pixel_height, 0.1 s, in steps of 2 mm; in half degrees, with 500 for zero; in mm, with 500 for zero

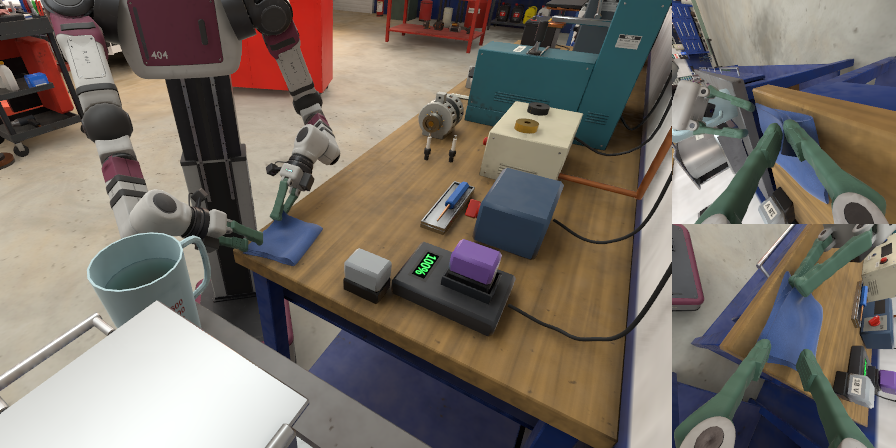R -187 536 667, 64 65 42, 77 -59 -25, 34. L -137 546 775, -36 62 -70, 21 78 59, 2. Camera 1453, 0 59 81, 100 0 0

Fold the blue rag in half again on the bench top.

R246236463500500500500 L277215454500500500498
